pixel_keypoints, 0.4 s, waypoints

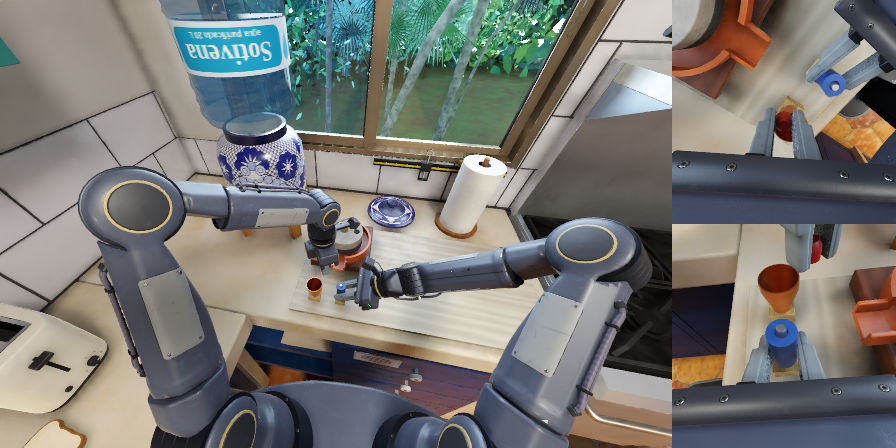R 12 201 694, -80 29 52, 20 -69 69, 24. L -33 125 673, 0 71 70, 33 66 -67, 17. Base. Camera 694, 0 -71 -71

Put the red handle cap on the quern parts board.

R539590496503604509503595485 L478517530482561537479554517
